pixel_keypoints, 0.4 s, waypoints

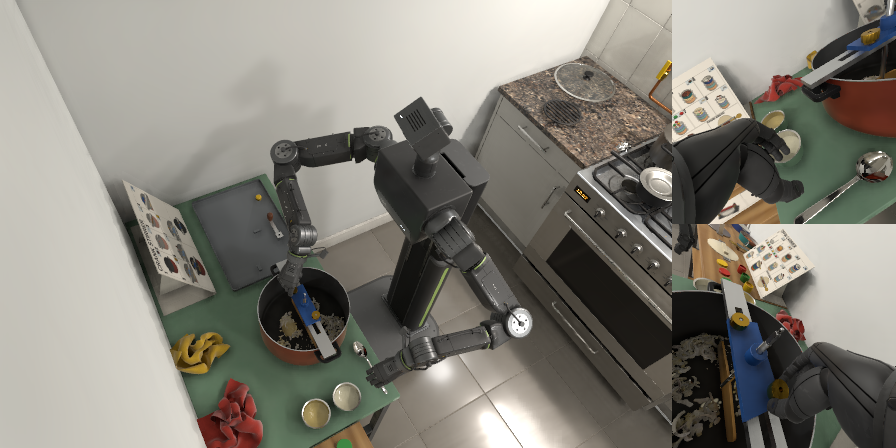R -139 214 1619, -6 58 81, -39 73 -56, 12, tips 12 22 105, 13 56 105, 5 38 53, -9 36 47, -18 35 43. L 127 452 1535, -17 39 90, 88 -36 32, 35, tips 13 -15 105, 18 -63 105, 3 -63 105, -10 -64 102, -24 -66 92. Base. Camera 1620, 6 -59 -81

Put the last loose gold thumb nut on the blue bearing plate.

R457568500460588502454604498t493497500i507503500m500500503r500499502l500499502 L550709500548709501531723499t500500499i500500500m500500500r500500500l500500500 B500500500
